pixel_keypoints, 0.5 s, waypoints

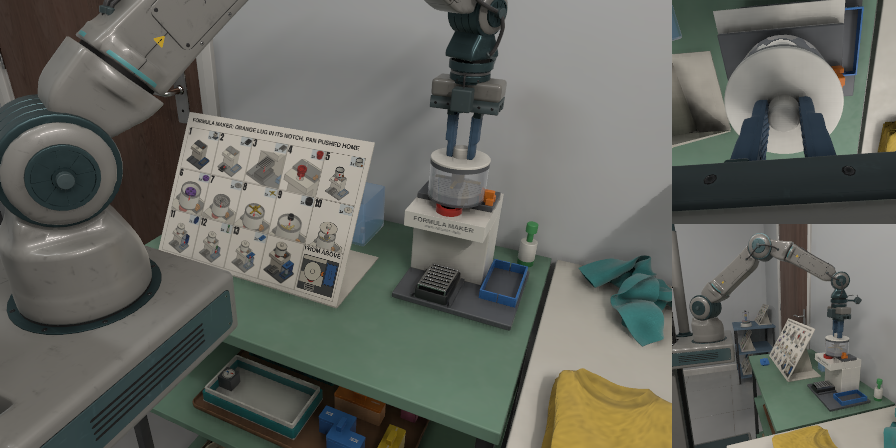R 215 -127 909, 0 88 47, 89 21 -40, 24. Base. Camera 582, 0 -88 -47

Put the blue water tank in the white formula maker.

R632278497608380500640388494 B500500500
